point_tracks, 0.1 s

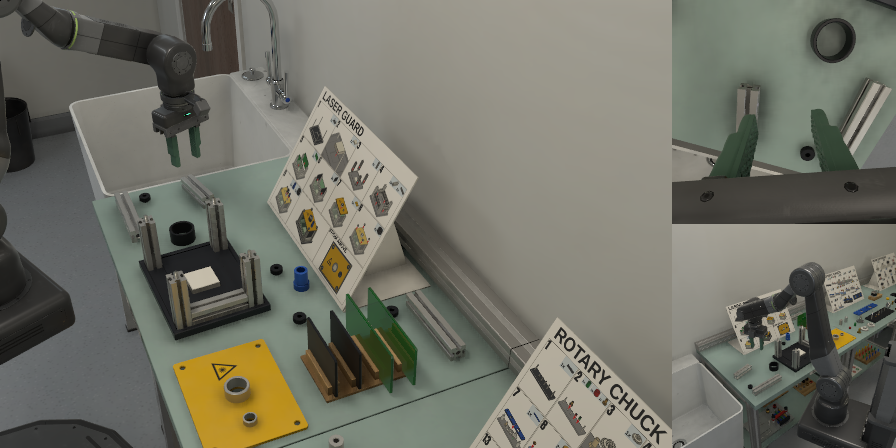R -321 -145 1772, 1 83 56, -67 42 -61, 44. Base. Camera 1923, -1 -82 -57
0: (178.0, 104.0, 1.704)
1: (196.3, 149.4, 1.791)
2: (172.9, 160.7, 1.752)
base: (0.000, 0.000, 0.000)

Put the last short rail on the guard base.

0: (180.0, 98.7, 1.738)
1: (199.1, 144.1, 1.822)
2: (173.8, 153.6, 1.789)
